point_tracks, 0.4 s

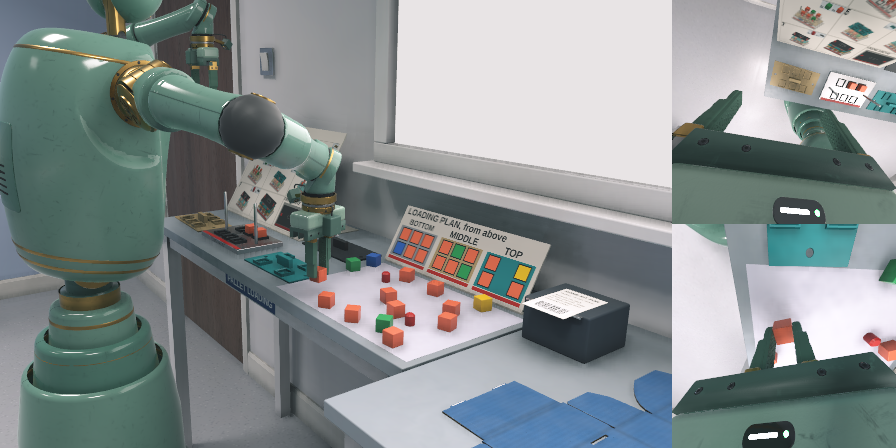R -35 89 1226, -1 97 26, 64 -19 74, 24. L -369 -370 1758, 0 97 25, 56 21 -80, 110. Base. Camera 441, 0 -97 -25
0: (317.3, 208.7, 1.195)
1: (309.4, 271.0, 1.209)
2: (324.3, 265.5, 1.242)
10: (201.6, 47.1, 1.728)
11: (213.2, 92.4, 1.706)
12: (194.8, 90.5, 1.810)
base: (0.000, 0.000, 0.000)

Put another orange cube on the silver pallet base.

0: (316.9, 186.5, 1.248)
1: (310.5, 245.9, 1.265)
2: (322.5, 242.2, 1.292)
10: (201.6, 47.1, 1.728)
11: (213.2, 92.4, 1.706)
12: (194.8, 90.6, 1.810)
